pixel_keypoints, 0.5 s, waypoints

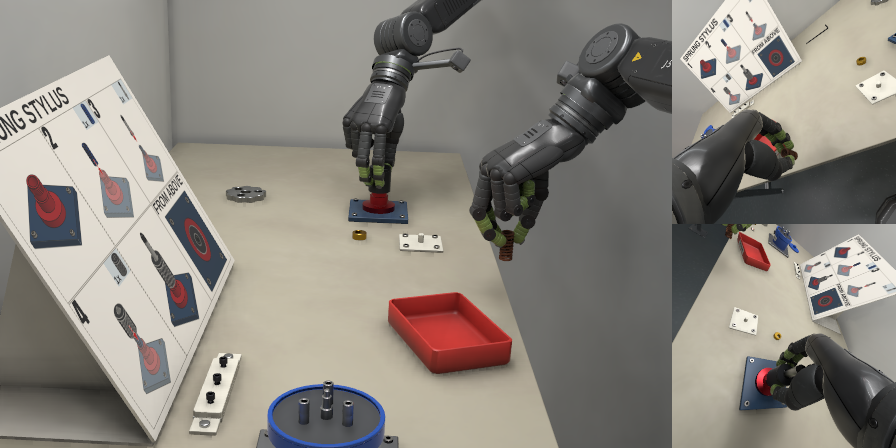R 67 -75 1334, -2 94 33, -44 28 -85, 26, tips 16 26 124, 24 67 126, 6 67 126, -10 43 56, -22 42 51. L 199 10 1014, -3 95 32, 99 -1 11, 8, tips 15 -35 124, 24 -57 125, 6 -59 125, -10 -43 56, -22 -42 51. Base. Camera 427, 3 -94 -33

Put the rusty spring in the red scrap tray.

R547309500552423492535428509t502514496i498493498m499491497r500500500l501500500 L679360500678511500661511500t500492498i499503499m500506497r500500500l500500500 B500500500
